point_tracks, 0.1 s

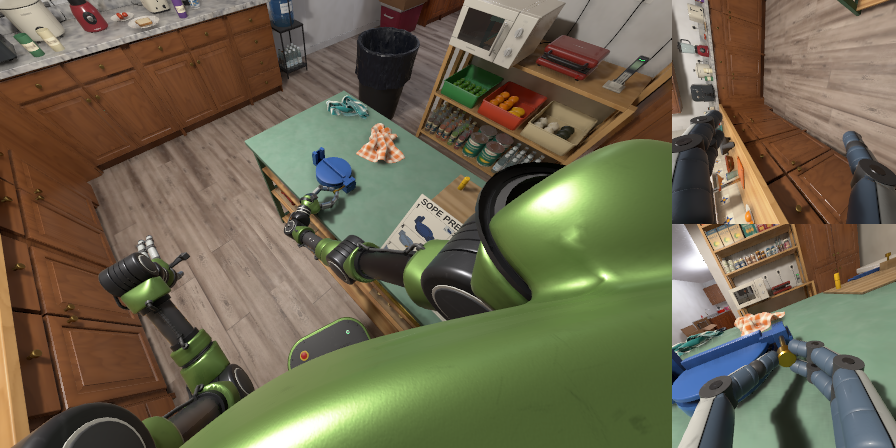R -10 -135 966, 82 -46 35, 54 82 -18, 9, tips 0 -13 144, 12 13 146, -12 13 146. L -544 109 708, -53 -26 81, 37 79 49, 126, tips 0 75 145, 12 -74 147, -12 -74 147. Base. Camera 818, 0 -50 -87
0: (308.8, 203.6, 0.924)
1: (330.8, 188.9, 0.968)
2: (334.5, 194.3, 0.963)
3: (0.000, -0.013, 0.144)
4: (0.012, 0.013, 0.146)
5: (-0.012, 0.013, 0.146)
10: (158.9, 274.3, 0.611)
11: (179.3, 273.2, 0.744)
12: (144.4, 240.4, 0.672)
13: (0.000, 0.075, 0.145)
14: (0.012, -0.074, 0.147)
15: (-0.012, -0.074, 0.147)
base: (0.000, 0.000, 0.000)

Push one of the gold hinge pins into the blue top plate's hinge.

0: (310.3, 202.7, 0.927)
1: (332.8, 188.8, 0.970)
2: (335.3, 192.5, 0.966)
3: (0.000, 0.010, 0.133)
4: (0.012, -0.011, 0.134)
5: (-0.012, -0.010, 0.134)
